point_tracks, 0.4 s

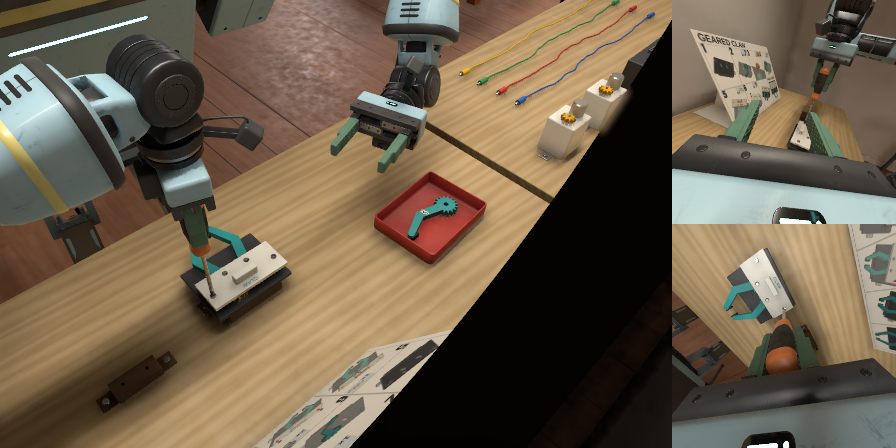R -178 4 651, -2 68 73, 44 66 -61, 29. L 35 -102 757, -48 64 -60, -88 -36 31, 66. Base. Camera 688, 2 -68 -74
0: (173.5, 151.6, 0.564)
1: (188.0, 213.5, 0.666)
2: (198.5, 239.5, 0.637)
10: (392.8, 111.6, 0.829)
11: (333.3, 144.3, 0.770)
12: (385.9, 163.2, 0.744)
base: (0.000, 0.000, 0.000)

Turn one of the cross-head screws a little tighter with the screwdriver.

0: (173.4, 155.2, 0.567)
1: (193.2, 223.3, 0.662)
2: (194.3, 234.6, 0.648)
10: (393.3, 112.0, 0.829)
11: (333.9, 144.7, 0.770)
12: (386.5, 163.7, 0.744)
